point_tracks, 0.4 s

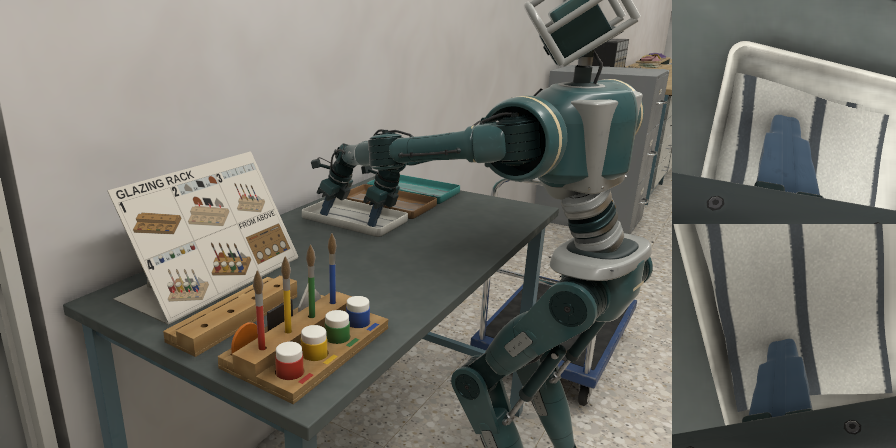R 107 -5 1721, -25 84 48, 58 -27 77, 0. L -35 -39 1814, -34 77 55, 59 -28 76, 0. Base. Camera 614, -1 -94 -35
0: (383.5, 185.8, 1.663)
1: (369.6, 222.1, 1.713)
2: (373.3, 220.3, 1.729)
10: (337.0, 179.2, 1.749)
11: (325.8, 209.6, 1.822)
12: (321.9, 211.3, 1.807)
base: (0.000, 0.000, 0.000)

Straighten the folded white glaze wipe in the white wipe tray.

0: (390.6, 175.3, 1.651)
1: (375.7, 213.2, 1.694)
2: (381.9, 210.4, 1.720)
10: (336.8, 173.9, 1.743)
11: (325.6, 204.6, 1.816)
12: (321.7, 206.3, 1.800)
